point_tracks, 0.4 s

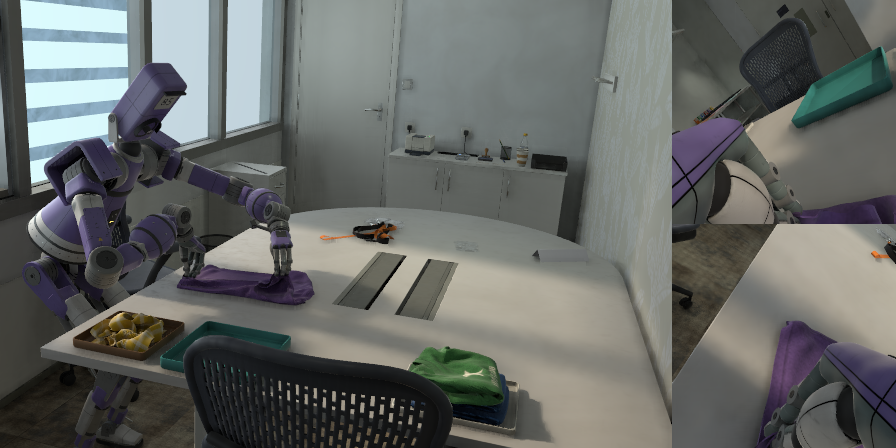R -483 160 2196, -14 98 10, 46 -3 89, 0, tips 13 45 125, 23 51 126, 3 47 125, -13 47 122. L -180 151 2117, 3 100 -8, -23 8 97, 0, tips 14 -39 125, 21 -50 125, 4 -48 125, -12 -47 122. Base. Camera 782, 6 -96 -26
0: (190.9, 236.0, 2.184)
1: (184.5, 272.6, 2.187)
2: (188.5, 272.0, 2.205)
3: (0.013, 0.045, 0.125)
4: (0.023, 0.051, 0.126)
5: (0.003, 0.047, 0.125)
6: (-0.013, 0.047, 0.122)
10: (276.8, 232.8, 2.127)
11: (277.1, 271.1, 2.127)
12: (278.0, 271.0, 2.107)
13: (0.014, -0.039, 0.125)
14: (0.021, -0.050, 0.125)
15: (0.004, -0.048, 0.125)
16: (-0.012, -0.047, 0.122)
base: (0.000, 0.000, 0.000)

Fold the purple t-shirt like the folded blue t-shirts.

0: (192.0, 236.7, 2.191)
1: (185.6, 273.1, 2.194)
2: (189.6, 272.5, 2.212)
3: (0.019, 0.074, 0.111)
4: (0.018, 0.030, 0.116)
5: (0.005, 0.038, 0.120)
10: (279.1, 238.8, 2.164)
11: (279.5, 276.5, 2.161)
12: (280.5, 276.3, 2.142)
13: (0.018, -0.069, 0.111)
14: (0.019, -0.031, 0.117)
15: (0.005, -0.040, 0.120)
